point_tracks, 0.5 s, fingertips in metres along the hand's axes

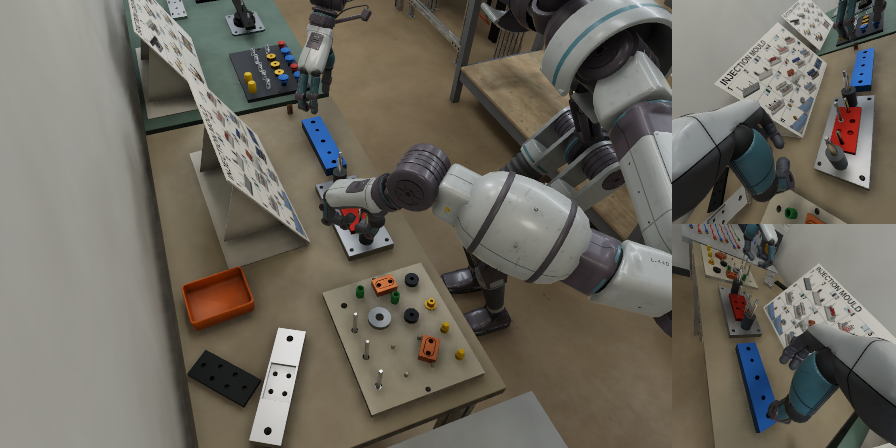R -47 -333 1263, -1 65 76, -43 69 -59, 71, tips 21 12 153, 34 103 155, 9 104 155. L 27 11 971, -3 63 78, 90 35 -24, 7, tips 24 -38 133, 26 -78 135, 9 -54 93. Base. Camera 885, 0 -65 -76
0: (315.9, 53.3, 1.172)
1: (324.4, 86.2, 1.290)
2: (308.8, 104.8, 1.236)
3 thumb: (0.021, 0.012, 0.153)
4 index: (0.034, 0.103, 0.155)
5 middle: (0.009, 0.104, 0.155)
10: (352.2, 187.4, 0.878)
11: (354.7, 231.0, 0.968)
12: (342.3, 226.1, 0.975)
13 thumb: (0.024, -0.038, 0.133)
14 index: (0.026, -0.078, 0.135)
15 middle: (0.009, -0.054, 0.093)
base: (0.000, 0.000, 0.000)

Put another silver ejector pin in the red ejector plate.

0: (315.8, 53.1, 1.171)
1: (324.4, 86.0, 1.289)
2: (308.6, 104.7, 1.236)
3 thumb: (0.022, 0.012, 0.153)
10: (354.8, 245.6, 0.808)
11: (359.1, 287.3, 0.897)
12: (345.1, 283.1, 0.902)
15 middle: (0.009, -0.054, 0.092)
